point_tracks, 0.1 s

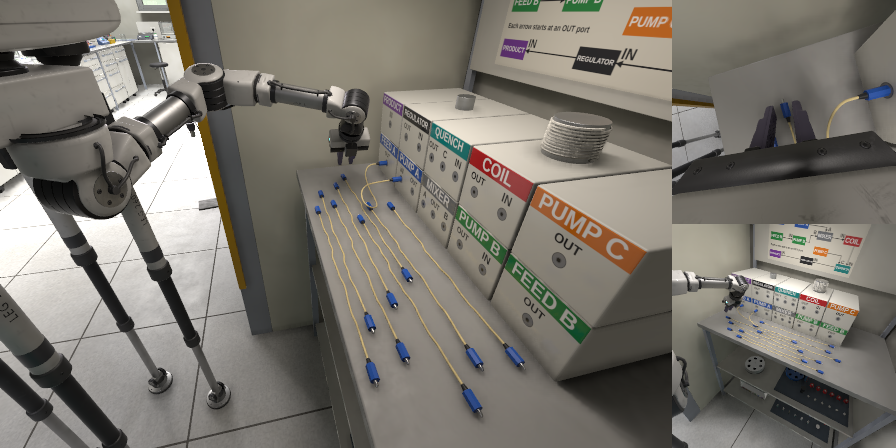R 29 -201 976, -8 40 91, 99 -10 13, 24. Base. Camera 454, 0 -83 -56
0: (349.1, 133.4, 0.867)
1: (337.4, 159.4, 0.973)
2: (351.1, 158.4, 0.979)
base: (0.000, 0.000, 0.000)

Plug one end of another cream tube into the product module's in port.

0: (350.1, 141.3, 0.880)
1: (337.1, 166.4, 0.985)
2: (350.3, 164.9, 0.993)
